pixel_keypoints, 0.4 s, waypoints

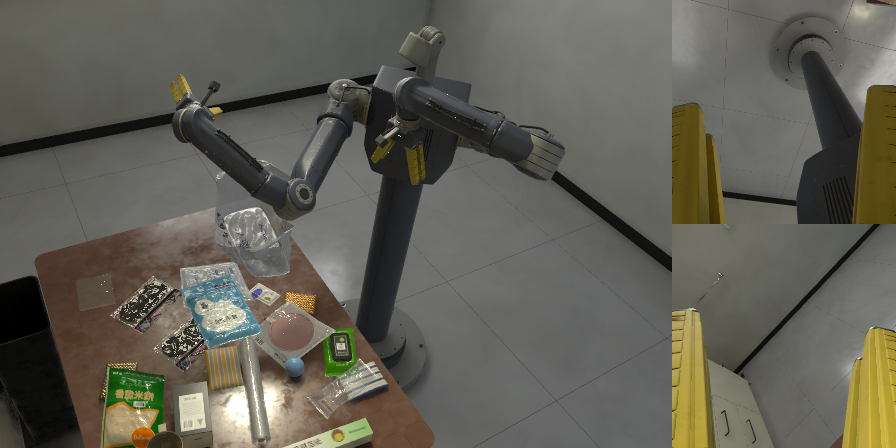R -408 -371 1722, -16 -49 86, 67 58 46, 110. L 171 -150 1644, -10 75 66, -75 -49 45, 110. Camera 1456, 9 -75 -66

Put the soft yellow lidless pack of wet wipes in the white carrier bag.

R359340481340272445381306466 L567365500541403501579436499
